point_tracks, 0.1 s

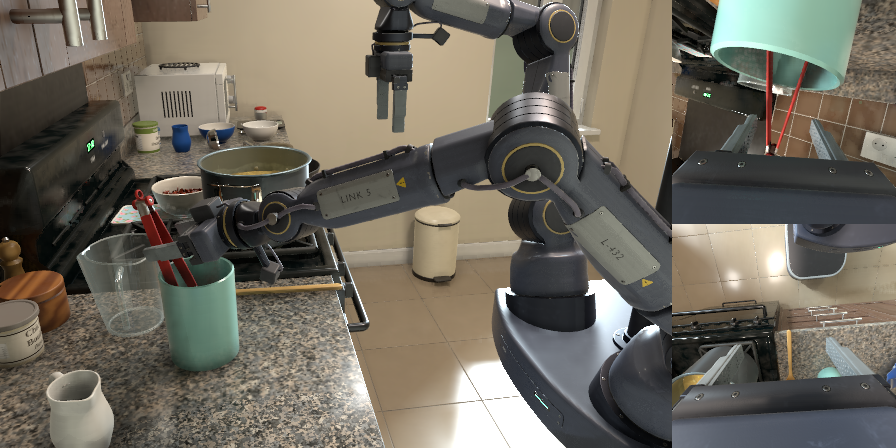R 100 -194 1004, 1 93 37, 15 37 -92, 110. L -253 25 827, -87 17 46, -34 47 -81, 70. Camera 539, 0 -93 -38
0: (391.0, 49.8, 0.959)
1: (380.9, 111.5, 1.064)
2: (398.0, 125.1, 0.945)
10: (229.9, 226.1, 0.771)
11: (149.8, 254.6, 0.790)
12: (185.0, 225.2, 0.864)

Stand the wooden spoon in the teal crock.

0: (365.8, 67.9, 0.963)
1: (360.4, 129.8, 1.049)
2: (369.8, 140.5, 0.967)
10: (256.8, 221.5, 0.739)
11: (172.7, 251.2, 0.758)
12: (207.1, 220.8, 0.832)
